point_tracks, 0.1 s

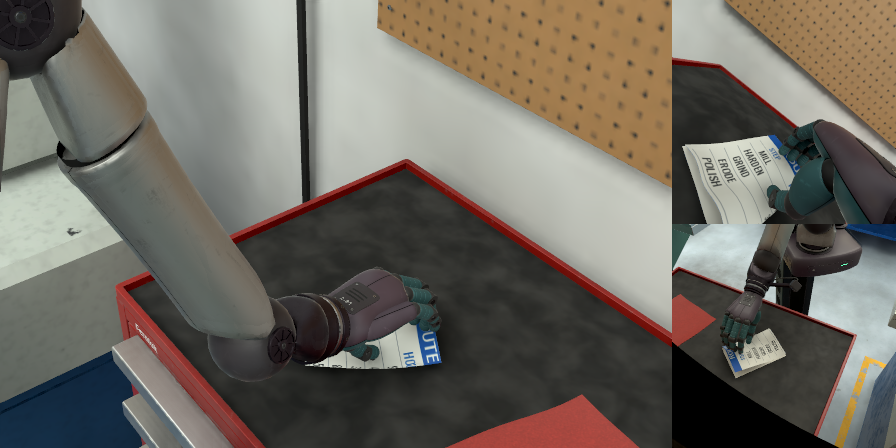R 56 118 995, 31 52 79, 66 -72 22, 42, tips 16 21 124, 21 79 125, 4 78 125, -13 79 122, -28 81 109. Camera 720, 1 -80 -60
0: (353.1, 279.3, 0.900)
1: (367.6, 353.3, 0.988)
2: (404.3, 310.5, 1.002)
3: (0.016, 0.021, 0.124)
4: (0.021, 0.079, 0.125)
5: (0.004, 0.078, 0.125)
6: (-0.013, 0.079, 0.122)
7: (-0.028, 0.081, 0.109)

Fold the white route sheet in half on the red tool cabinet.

0: (352.2, 282.9, 0.903)
1: (362.0, 362.5, 0.989)
2: (408.4, 308.3, 1.006)
3: (0.016, 0.004, 0.125)
5: (0.004, 0.079, 0.125)
6: (-0.013, 0.080, 0.122)
